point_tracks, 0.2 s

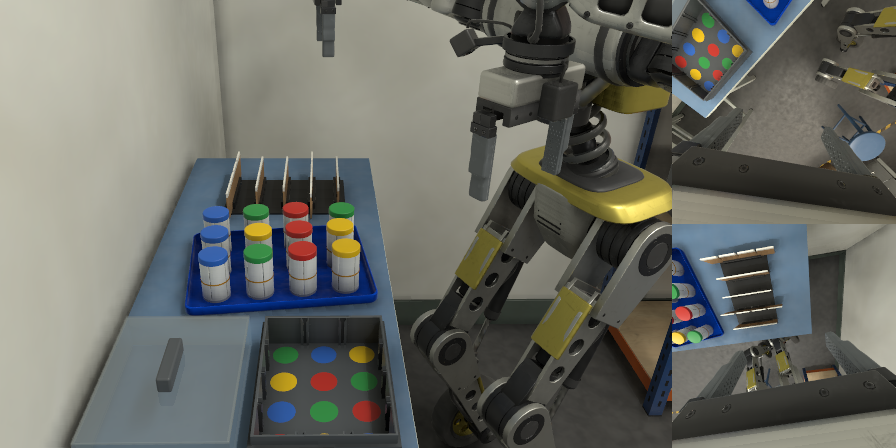R -20 -331 1143, -1 87 49, -11 -49 87, 110. L 202 -55 703, -1 87 49, 82 -28 51, 110. Base. Camera 533, 1 -87 -48
0: (324.1, -29.8, 1.085)
1: (327.6, 49.6, 1.087)
2: (320.9, 32.8, 1.200)
10: (533.5, 66.8, 0.644)
11: (553.6, 160.7, 0.736)
12: (475.4, 188.1, 0.670)
base: (0.000, 0.000, 0.000)

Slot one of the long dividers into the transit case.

0: (323.8, -29.7, 1.085)
1: (327.4, 49.7, 1.088)
2: (320.7, 32.9, 1.200)
10: (532.8, 67.2, 0.645)
11: (552.9, 160.9, 0.736)
12: (474.7, 188.5, 0.670)
base: (0.016, -0.001, -0.107)
